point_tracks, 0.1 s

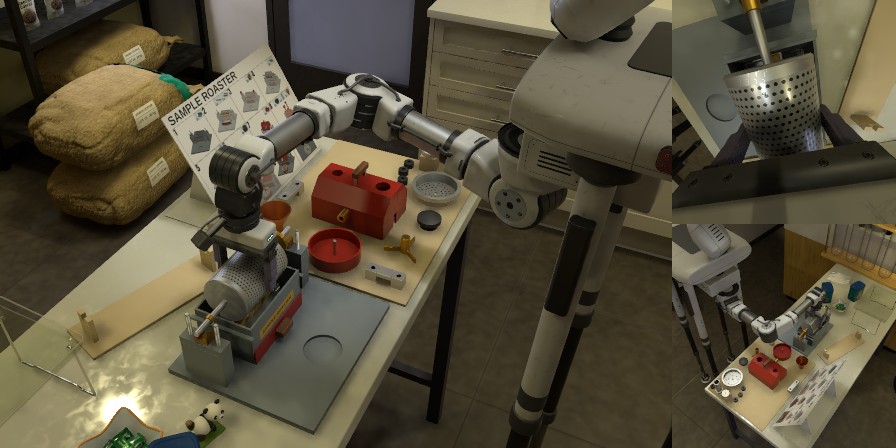R -159 90 1200, 0 79 62, -90 -27 35, 88. Base. Camera 947, 0 -79 -62
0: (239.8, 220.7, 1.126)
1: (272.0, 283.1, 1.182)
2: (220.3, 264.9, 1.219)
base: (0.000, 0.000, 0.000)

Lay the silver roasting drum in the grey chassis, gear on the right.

0: (239.9, 219.5, 1.125)
1: (269.7, 281.2, 1.182)
2: (222.7, 264.7, 1.216)
